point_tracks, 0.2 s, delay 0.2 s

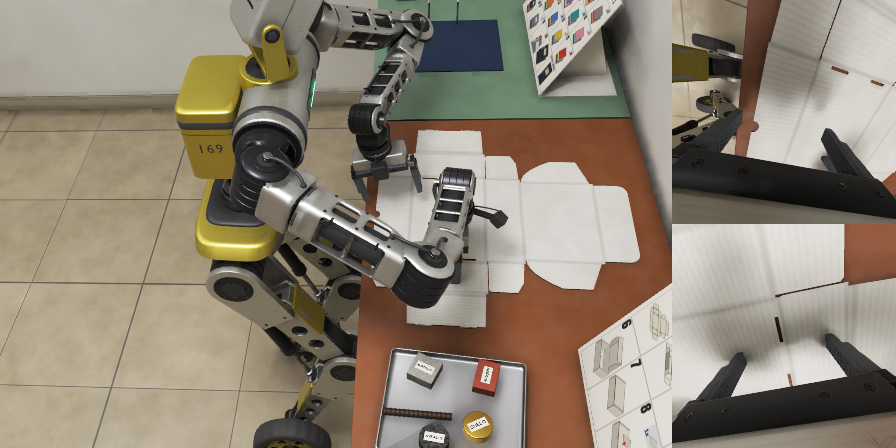R 246 66 1549, 9 67 74, -8 74 -67, 110. L 122 -74 1638, 30 65 70, 95 -15 -27, 110. Base. Camera 1221, -7 -67 -74
0: (455.0, 215.6, 1.460)
1: (452.5, 231.3, 1.592)
2: (454.4, 279.6, 1.505)
10: (376.5, 150.0, 1.555)
11: (419.8, 184.5, 1.621)
12: (362.3, 194.1, 1.656)
base: (0.000, 0.000, 0.000)

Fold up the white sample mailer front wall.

0: (443.3, 219.0, 1.467)
1: (440.9, 234.4, 1.599)
2: (442.1, 282.6, 1.512)
10: (365.0, 154.0, 1.564)
11: (408.5, 188.2, 1.630)
12: (351.5, 197.6, 1.665)
